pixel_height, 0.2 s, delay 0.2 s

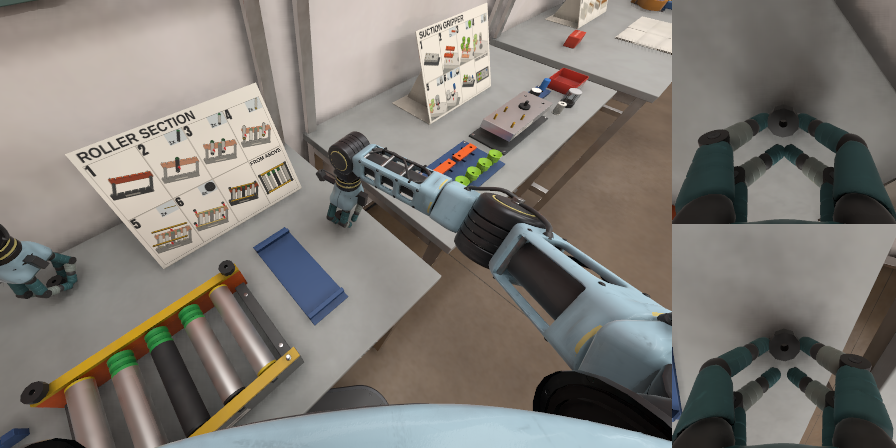R 28 587 439, 0 100 0, 59 0 81, 27, tips 19 -21 131, 19 22 131, -19 11 129, -19 -11 129. L -629 587 253, 0 100 0, 10 0 99, 24, tips 19 19 130, 19 -21 131, -19 -6 127, -19 7 127. Base. Camera 612, 0 81 58, 100 0 0

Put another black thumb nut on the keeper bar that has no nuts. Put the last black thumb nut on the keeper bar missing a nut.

R345203108505455500485t500508498i500487496m500499499r500501499 L041263122510473509485t500488496i500519494m500504498r500497498 B500500500
